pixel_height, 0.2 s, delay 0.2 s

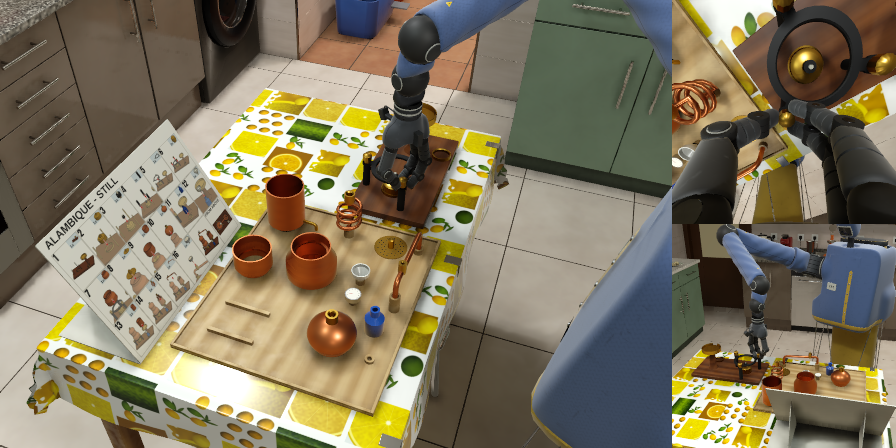R 155 936 1183, 1 100 0, 83 0 55, 9, tips 0 -17 176, 15 15 178, -15 15 178. Base. Camera 1046, 0 67 74, 100 0 0

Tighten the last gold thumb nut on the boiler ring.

R401178111500541500491t500510496i500492497m500491497
